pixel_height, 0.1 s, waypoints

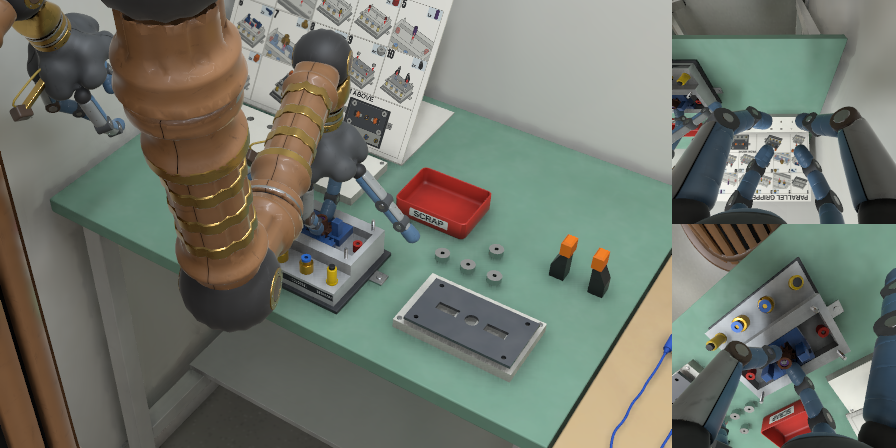R -18 1027 1188, -1 100 0, 40 0 92, 16, tips 0 -18 179, 145 0 158, 0 18 178, -146 0 158. L -333 881 1280, 26 88 39, -94 33 -12, 50, tips 0 35 179, 35 0 179, 0 -35 179, -34 0 179. Base. Camera 1102, 0 66 75, 100 0 0

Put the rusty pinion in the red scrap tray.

R321216074500500500484t500513493i487500510m500481489r513500511 L111102221500499500499t500500499i500500500m500500500r500500500 B500500500
